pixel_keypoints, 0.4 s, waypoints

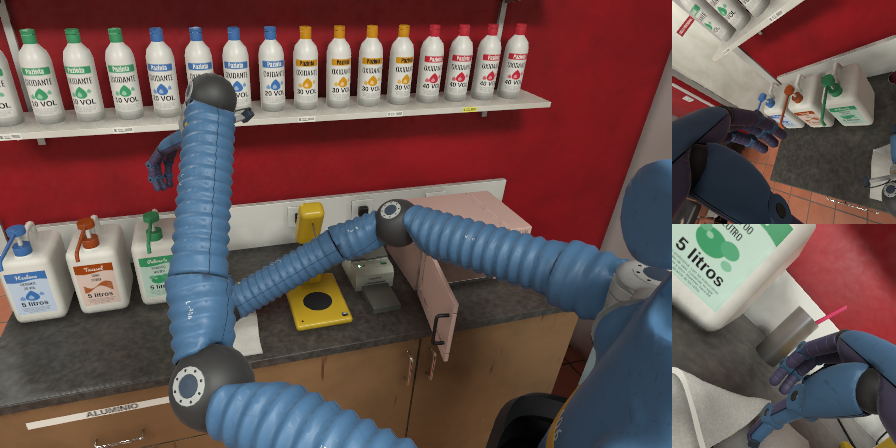R -341 237 1434, -14 51 85, -20 -86 48, 46, tips 15 11 144, 23 72 142, 6 72 142, -11 72 138. L -302 -69 998, -3 87 50, 87 27 -42, 116, tips 15 27 139, 23 -111 142, 6 -111 142, -10 -112 137. Camera 1821, 3 -87 -50

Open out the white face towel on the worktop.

R383587511387628508385594511t500499501i500500500m500501500r500500500 L347367500380461500331438500
